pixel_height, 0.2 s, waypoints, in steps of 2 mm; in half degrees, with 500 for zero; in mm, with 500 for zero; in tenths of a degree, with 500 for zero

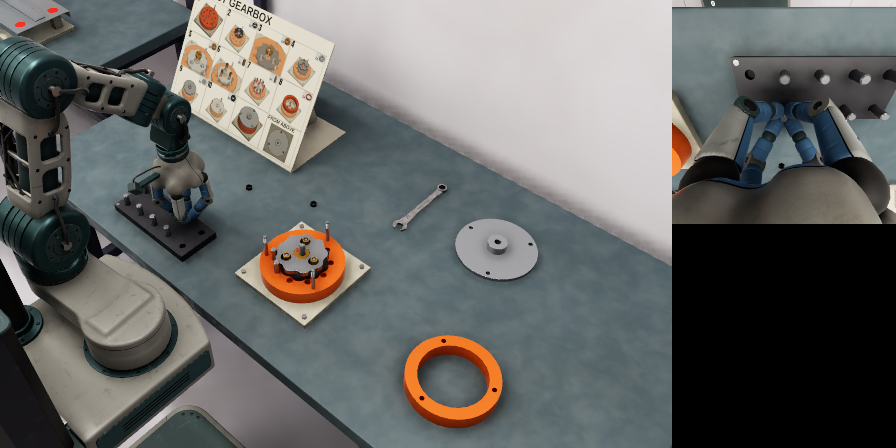R -304 1060 1052, 0 100 0, -5 0 100, 7, tips 0 -12 157, 12 0 157, 0 14 157, -14 0 157. Base. Camera 1966, 0 72 69, 100 0 0

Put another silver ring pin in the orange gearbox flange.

R185211453500500500493t500507496i488500493m500489494r511500494 B500500500
